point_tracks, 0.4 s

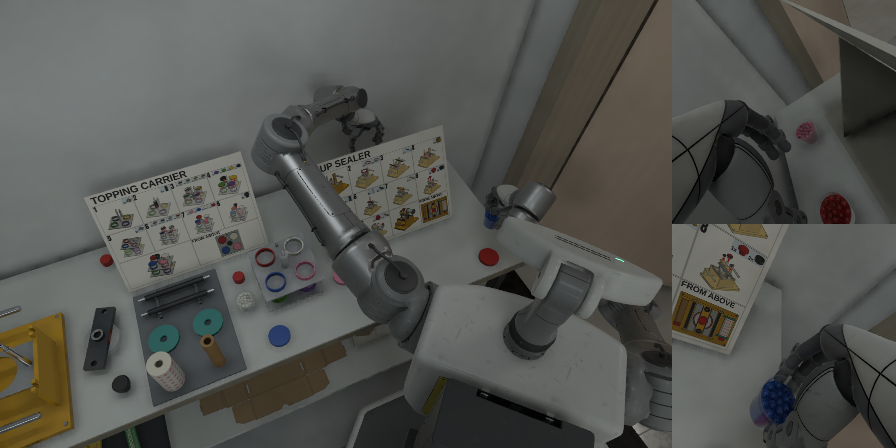R 457 -23 1357, 0 59 81, -5 -81 59, 43, tips 13 19 134, 26 79 135, 6 78 136, -11 47 60. L 90 -247 1463, 1 59 81, -88 39 -27, 65, tips 12 -10 134, 26 -92 136, 7 -92 135, -11 -43 71. Base. Camera 1203, -1 -59 -81
0: (505.0, 188.2, 1.260)
1: (495.8, 223.9, 1.338)
2: (490.3, 206.5, 1.376)
3: (0.013, 0.019, 0.134)
4: (0.026, 0.079, 0.135)
5: (0.006, 0.078, 0.136)
6: (-0.011, 0.047, 0.060)
10: (365.5, 113.8, 1.366)
11: (352.0, 148.5, 1.451)
12: (375.6, 139.0, 1.475)
13: (0.012, -0.010, 0.134)
14: (0.026, -0.092, 0.136)
15: (0.007, -0.092, 0.135)
16: (-0.011, -0.043, 0.071)
base: (0.000, 0.000, 0.000)

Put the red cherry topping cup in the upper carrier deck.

0: (504.9, 188.2, 1.260)
1: (495.1, 221.8, 1.343)
2: (490.9, 208.6, 1.371)
3: (0.014, 0.031, 0.132)
4: (0.025, 0.073, 0.134)
5: (0.007, 0.071, 0.133)
6: (-0.012, 0.046, 0.060)
10: (360.3, 131.6, 1.420)
11: (347.1, 163.4, 1.507)
12: (370.9, 155.4, 1.526)
15: (0.007, -0.091, 0.135)
base: (0.000, 0.000, 0.001)
